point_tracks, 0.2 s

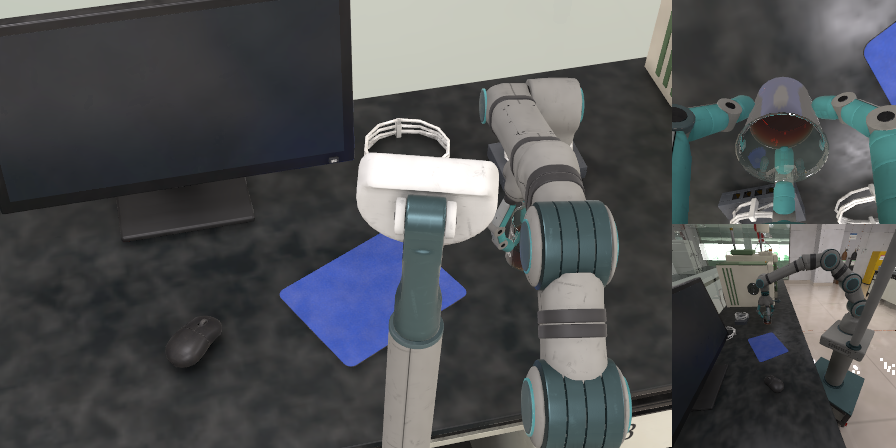R 325 17 1884, -1 69 72, -85 -39 36, 63, tips 0 -43 178, 36 21 179, -33 19 178. Camera 2312, 0 -69 -73
0: (538.3, 181.8, 1.797)
1: (550.9, 242.7, 1.869)
2: (506.3, 223.4, 1.899)
3: (0.000, -0.043, 0.178)
4: (0.036, 0.021, 0.179)
5: (-0.033, 0.019, 0.178)

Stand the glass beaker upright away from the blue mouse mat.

0: (542.3, 187.2, 1.809)
1: (551.1, 245.6, 1.883)
2: (514.6, 229.9, 1.908)
3: (0.000, -0.019, 0.169)
4: (0.006, 0.002, 0.162)
5: (-0.004, 0.003, 0.162)
